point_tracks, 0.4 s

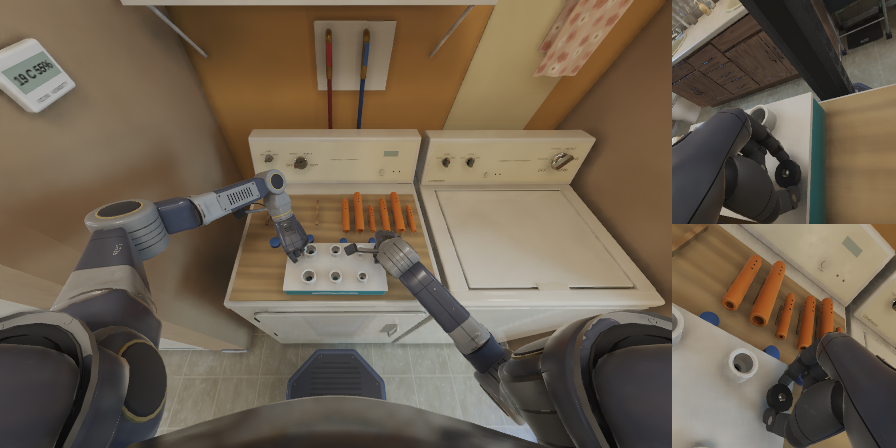R 132 96 709, 0 57 82, 14 -81 57, 15, tips 17 27 124, 15 68 126, 7 45 62, -10 43 56, -22 42 51. L -138 96 710, 0 57 82, -47 -72 50, 14, tips 12 -27 124, 15 -68 125, 7 -45 63, -10 -43 56, -22 -41 51. Base. Head 0 55. Camera 1627, 0 -57 -82
0: (383.2, 233.1, 0.611)
1: (376.4, 258.3, 0.700)
2: (376.7, 248.6, 0.719)
3: (0.017, 0.027, 0.124)
4: (0.015, 0.068, 0.126)
5: (0.007, 0.045, 0.062)
6: (-0.010, 0.043, 0.056)
7: (-0.022, 0.042, 0.051)
10: (284.3, 233.0, 0.612)
11: (289.4, 249.1, 0.719)
12: (293.4, 257.6, 0.702)
13: (0.012, -0.027, 0.124)
14: (0.015, -0.068, 0.125)
15: (0.007, -0.045, 0.063)
16: (-0.010, -0.043, 0.056)
17: (-0.022, -0.041, 0.051)
base: (0.000, 0.000, 0.000)
head: (0.000, 0.959)

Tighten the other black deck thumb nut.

0: (383.9, 233.5, 0.611)
1: (380.9, 258.3, 0.700)
2: (373.1, 249.2, 0.719)
3: (0.016, 0.025, 0.124)
4: (0.015, 0.070, 0.126)
7: (-0.022, 0.042, 0.050)
10: (284.2, 233.7, 0.614)
11: (286.0, 251.5, 0.717)
12: (296.4, 256.0, 0.708)
13: (0.014, -0.025, 0.124)
14: (0.015, -0.070, 0.125)
17: (-0.021, -0.041, 0.052)
head: (-0.002, 0.959)
